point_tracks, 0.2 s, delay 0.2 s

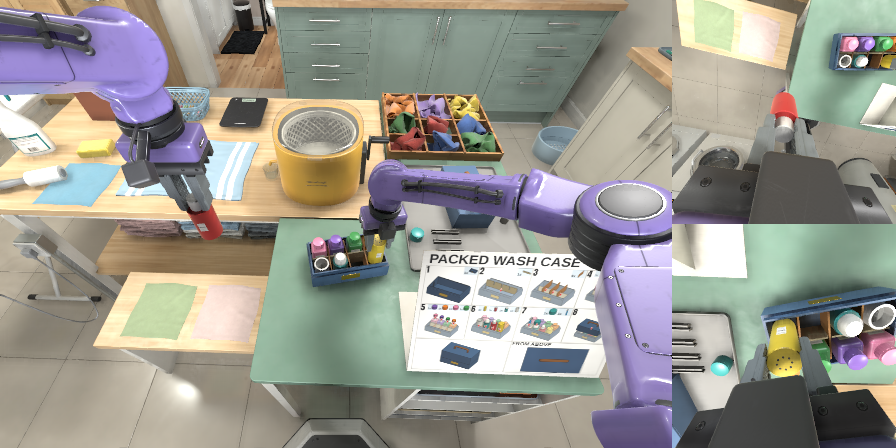R 104 47 750, 0 61 79, -98 15 -11, 38. L -220 -38 472, 0 61 79, 100 0 0, 23. Base. Head 0 52. Camera 741, 0 -62 -79
0: (382.9, 210.7, 0.655)
1: (388.2, 240.3, 0.753)
2: (365.6, 243.8, 0.747)
10: (158.6, 133.1, 0.378)
11: (207.6, 198.4, 0.473)
12: (180.1, 198.4, 0.472)
base: (0.000, 0.000, 0.000)
head: (0.000, 0.907)

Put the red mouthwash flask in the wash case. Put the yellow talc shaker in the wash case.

0: (382.4, 214.5, 0.665)
1: (380.5, 244.4, 0.761)
2: (372.7, 245.6, 0.759)
10: (158.6, 133.0, 0.377)
11: (200.3, 198.4, 0.472)
12: (187.4, 198.4, 0.472)
head: (0.002, 0.908)
